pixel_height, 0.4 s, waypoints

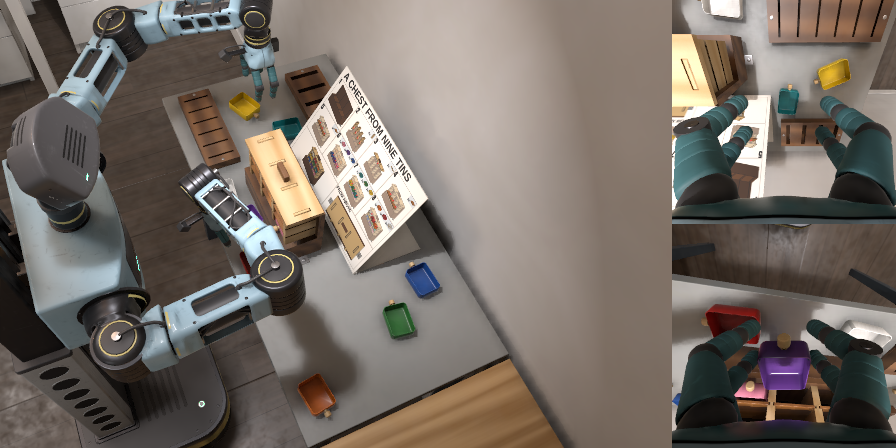R -156 1262 719, 17 98 9, -56 2 83, 45, tips 19 -31 131, 19 30 131, -19 34 131, -19 -34 131. L -97 1107 1044, 0 100 0, -41 0 91, 70, tips 19 43 131, 19 -43 131, -19 -43 131, -19 44 131. Base. Camera 1352, 7 86 51, 100 -8 0

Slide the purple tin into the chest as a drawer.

R227212096502517500501t500500500i500500500m500470492r500530492 L258081246500500500501t500500500i500500500m500500500r500500500 B500500500
